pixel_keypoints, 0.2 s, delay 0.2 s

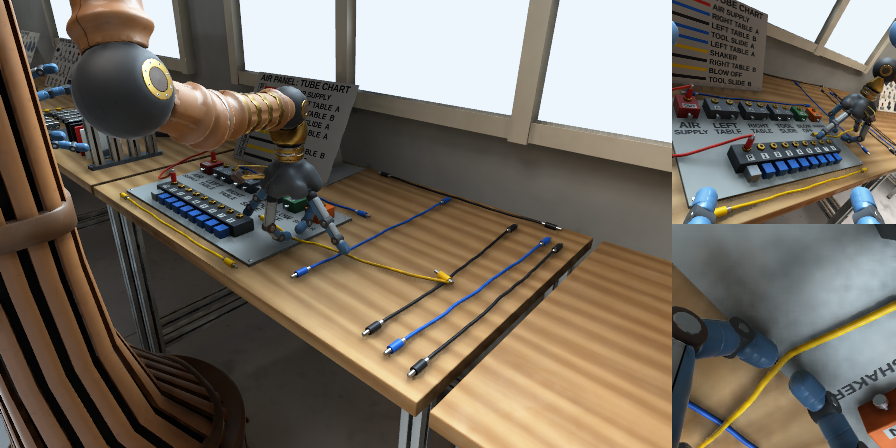R -95 26 1051, 0 90 44, 62 -35 71, 20, tips 0 -20 163, 146 0 158, 0 19 163, -143 0 161. L -663 -279 1168, 98 -10 17, 4 -71 -70, 195, tips 0 110 179, 110 0 179, 0 -109 179, -109 0 179. Camera 505, 0 -90 -44

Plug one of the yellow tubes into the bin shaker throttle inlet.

R454447505451526505463516505t500500500i500499500m500500500r496500496 L180335500216269500247384500t500501500i500500500m500500500r499500500
